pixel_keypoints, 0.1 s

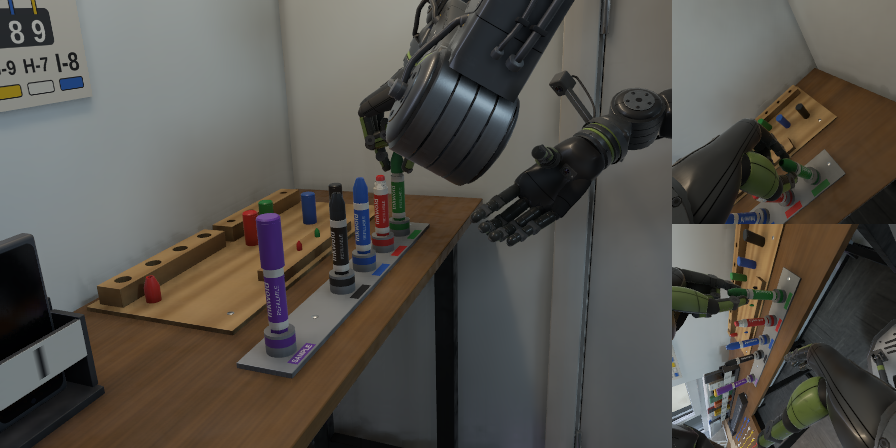R 212 -44 766, -68 19 -71, -44 67 60, 96, tips 15 -12 123, 21 106 124, 4 106 125, -13 107 122, -28 104 102. L 85 -88 886, 8 94 33, 84 11 -52, 8, tips 15 -30 125, 15 -62 126, 7 -44 67, -10 -41 60, -22 -41 55. Camera 1045, -6 -95 -30

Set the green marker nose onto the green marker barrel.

R713425500701393500643492500t500500500 L554279501569408499549407502t500503500i500497500m500500500l500500500
